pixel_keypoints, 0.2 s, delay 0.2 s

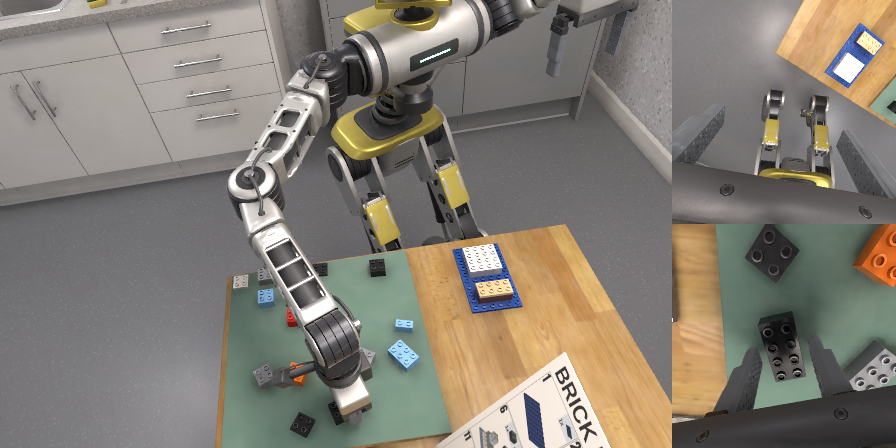R 20 296 804, 12 68 72, -39 -64 66, 46. L 406 -273 794, 12 68 72, -91 37 -19, 110. Base. Camera 823, -13 -68 -72

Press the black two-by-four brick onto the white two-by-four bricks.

R503717507519793506503741506 L765141500 B500500500
